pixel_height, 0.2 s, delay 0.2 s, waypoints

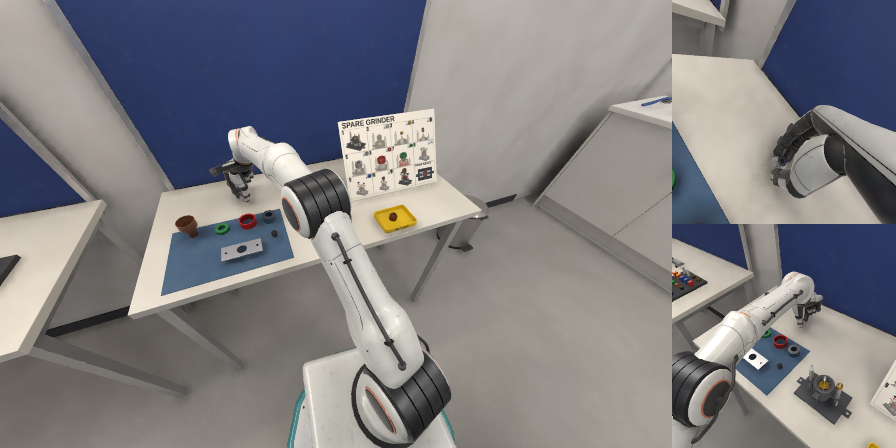R -374 567 716, 0 100 0, -70 0 72, 20, tips 21 44 177, 35 85 179, 9 86 177, -14 57 86, -29 57 78. Camera 592, 0 72 70, 100 0 0

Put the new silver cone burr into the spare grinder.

R241191040500500500486t501512496i498491497m500495498r499502494l499502495
